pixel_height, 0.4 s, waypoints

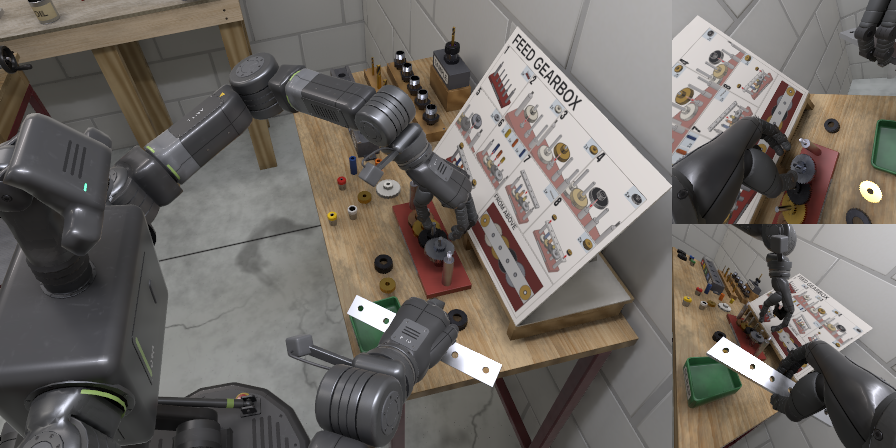R 54 644 351, 20 93 31, 52 -37 77, 26, tips 15 25 124, 24 66 126, 6 67 125, -10 43 56, -22 42 51. L 114 657 565, 0 100 0, -90 0 44, 30, tips 15 -24 124, 23 -70 125, 6 -69 125, -10 -40 66, -21 -39 60. Base. Camera 782, -8 74 66, 99 10 0

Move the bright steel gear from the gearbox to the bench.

R419335138500500500485t503525492i499488497m500490497r500500500l500500500 L440231109500500500501t500501500i500500500m500500500r500500500l500500500 B500500500
